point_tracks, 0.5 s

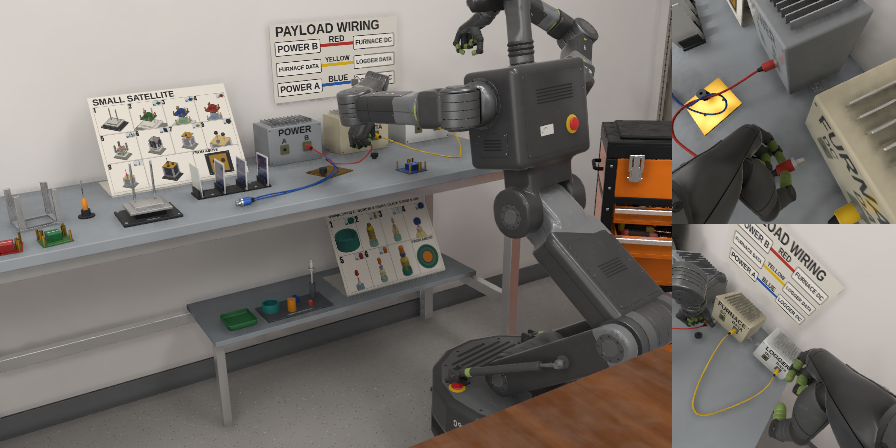R 421 -534 2156, 4 94 33, -60 -24 76, 19, tips 16 23 107, 17 70 107, 6 43 74, -10 40 66, -21 39 59. L 100 -262 2248, 32 60 74, 75 -63 19, 4, tips 18 -33 106, 18 -58 108, 7 -45 63, -10 -43 56, -22 -42 51. Base. Camera 1341, -4 -94 -33
0: (468.4, 15.8, 2.116)
1: (472.0, 55.5, 2.141)
2: (462.9, 54.8, 2.171)
3: (0.016, 0.023, 0.107)
4: (0.017, 0.070, 0.107)
5: (0.006, 0.043, 0.074)
6: (-0.010, 0.040, 0.066)
7: (-0.021, 0.039, 0.059)
10: (354.2, 118.2, 2.160)
11: (367.6, 141.8, 2.250)
12: (362.3, 146.1, 2.246)
13: (0.018, -0.033, 0.106)
14: (0.018, -0.058, 0.108)
15: (0.007, -0.045, 0.063)
16: (-0.010, -0.043, 0.056)
17: (-0.022, -0.042, 0.051)
base: (0.000, 0.000, 0.000)

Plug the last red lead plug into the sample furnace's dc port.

0: (468.4, 15.8, 2.116)
1: (472.0, 55.5, 2.141)
2: (462.9, 54.9, 2.171)
6: (-0.010, 0.040, 0.065)
7: (-0.022, 0.040, 0.059)
10: (350.1, 116.7, 2.179)
11: (363.3, 140.5, 2.269)
12: (358.9, 144.2, 2.265)
13: (0.019, -0.050, 0.098)
14: (0.022, -0.040, 0.096)
16: (-0.010, -0.042, 0.056)
17: (-0.021, -0.041, 0.052)
